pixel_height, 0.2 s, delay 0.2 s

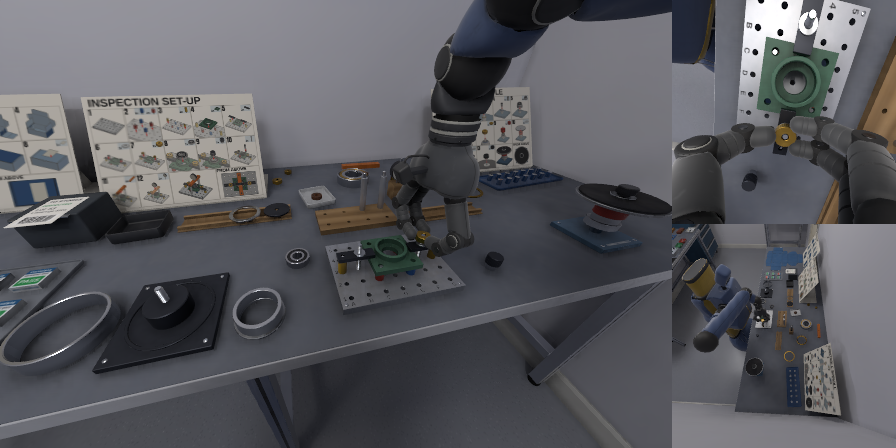R 158 256 322, 0 100 0, -35 0 94, 14, tips 0 -21 158, 15 16 160, -15 16 160. Base. Head -3 34. Camera 317, 0 56 83, 100 0 0

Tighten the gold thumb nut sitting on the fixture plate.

R422239061500499500506t500496500i500504500m500504500 B500500500
